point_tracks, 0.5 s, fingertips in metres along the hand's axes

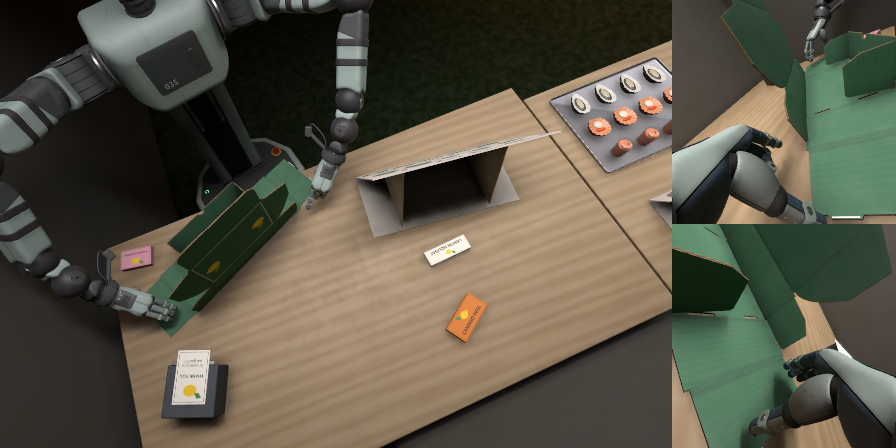R -462 205 937, 11 37 92, 94 27 -21, 70, tips 14 5 107, 18 89 104, 4 87 106, -10 91 102. L -65 -91 1025, -30 38 87, 22 -86 46, 61, tips 13 10 103, 13 -89 104, 5 -37 62, -9 -34 56. Base. Camera 1732, -6 -36 -93
0: (126.2, 294.0, 0.827)
1: (141.4, 297.3, 0.947)
2: (170.6, 308.2, 0.928)
3 thumb: (0.014, 0.005, 0.107)
4 index: (0.018, 0.089, 0.104)
5 middle: (0.004, 0.087, 0.106)
6 ring: (-0.010, 0.091, 0.102)
10: (323.7, 168.9, 0.920)
11: (315.5, 179.3, 1.043)
12: (308.5, 202.8, 1.007)
13 thumb: (0.013, 0.010, 0.103)
14 index: (0.013, -0.089, 0.104)
15 middle: (0.005, -0.037, 0.062)
16 ring: (-0.009, -0.034, 0.056)
base: (0.000, 0.000, 0.000)

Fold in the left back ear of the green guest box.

0: (126.6, 265.4, 0.779)
1: (140.9, 272.3, 0.901)
2: (175.7, 283.6, 0.880)
3 thumb: (0.013, -0.011, 0.103)
4 index: (0.018, 0.088, 0.104)
5 middle: (0.003, 0.090, 0.105)
10: (323.5, 168.0, 0.920)
11: (315.2, 178.4, 1.043)
12: (308.2, 202.0, 1.006)
14 index: (0.013, -0.088, 0.104)
15 middle: (0.005, -0.036, 0.062)
